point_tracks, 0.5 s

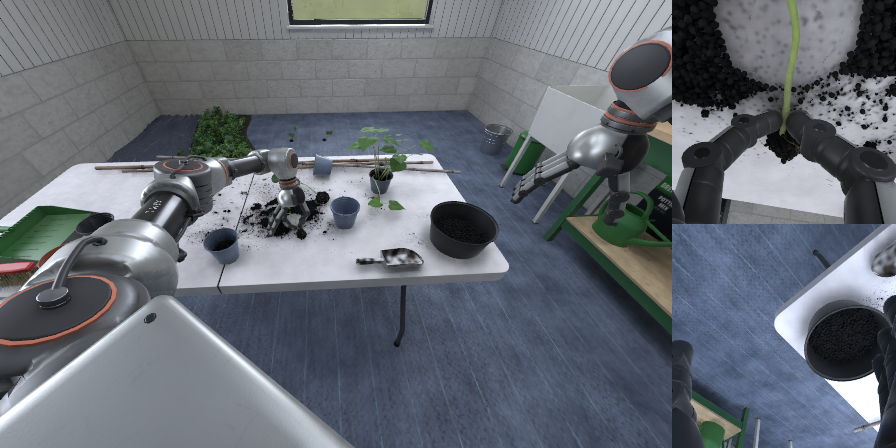R 430 -39 479, 0 73 69, -84 -37 39, 126, tips 0 -75 145, 23 74 147, 0 74 147, -23 74 147. L -139 4 904, 10 86 49, 92 -27 27, 1, tips 0 11 145, 23 -96 135, 0 -9 146, -23 -96 135. Camera 651, 0 -73 -69
0: (609.3, 142.4, 0.397)
1: (611.1, 216.2, 0.451)
2: (518.7, 189.9, 0.508)
3: (0.000, -0.075, 0.145)
4: (0.023, 0.074, 0.147)
5: (0.000, 0.074, 0.147)
6: (-0.023, 0.074, 0.147)
10: (289.7, 193.2, 0.845)
11: (299.0, 223.3, 0.907)
12: (293.2, 224.9, 0.901)
13: (0.000, 0.011, 0.145)
14: (0.023, -0.096, 0.135)
15: (0.000, -0.009, 0.146)
16: (-0.023, -0.096, 0.135)

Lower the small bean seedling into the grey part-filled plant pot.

10: (291.2, 192.5, 0.815)
11: (298.8, 221.0, 0.893)
12: (293.3, 222.5, 0.887)
13: (0.000, 0.007, 0.143)
14: (0.023, -0.092, 0.138)
15: (0.000, -0.003, 0.144)
16: (-0.023, -0.092, 0.138)
